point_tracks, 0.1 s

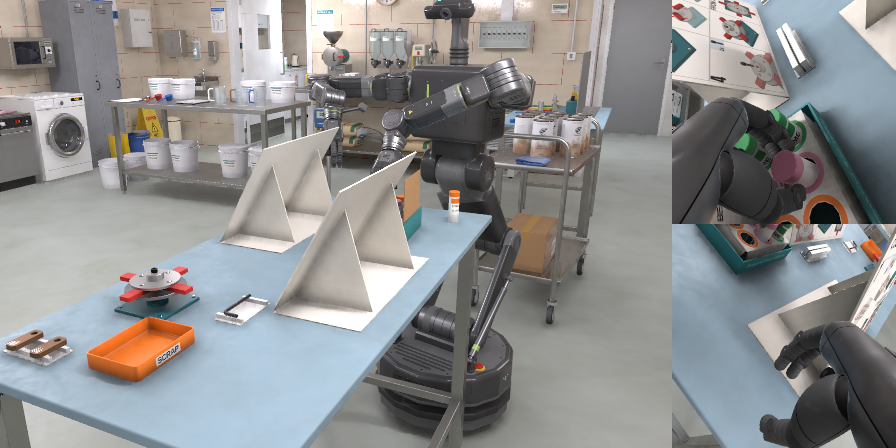R 4 -206 1959, 1 96 30, -3 30 -95, 45, tips 15 17 124, 24 78 125, 6 77 125, -10 40 66, -22 39 60. L 122 -67 1645, 1 95 30, 38 -28 88, 33, tips 15 -23 124, 23 -70 125, 6 -72 125, -10 -43 56, -22 -41 51. Base. Camera 1380, -1 -95 -30
0: (335.7, 124.5, 1.923)
1: (336.4, 159.0, 1.990)
2: (335.8, 162.8, 1.927)
3: (0.015, 0.017, 0.124)
4: (0.024, 0.078, 0.125)
5: (0.006, 0.077, 0.125)
6: (-0.010, 0.040, 0.066)
7: (-0.022, 0.039, 0.060)
10: (379.5, 156.3, 1.609)
11: (381.8, 196.6, 1.668)
12: (375.9, 201.2, 1.622)
13: (0.015, -0.023, 0.124)
14: (0.023, -0.070, 0.125)
15: (0.006, -0.072, 0.125)
16: (-0.010, -0.043, 0.056)
17: (-0.022, -0.041, 0.051)
base: (0.000, 0.000, 0.000)

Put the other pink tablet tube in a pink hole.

0: (335.7, 124.5, 1.923)
1: (336.4, 159.0, 1.990)
2: (335.8, 162.9, 1.927)
5: (0.006, 0.078, 0.125)
7: (-0.021, 0.039, 0.060)
10: (379.8, 153.9, 1.608)
11: (382.0, 194.3, 1.668)
12: (376.1, 198.9, 1.620)
13: (0.015, -0.024, 0.124)
15: (0.005, -0.072, 0.125)
17: (-0.021, -0.041, 0.051)
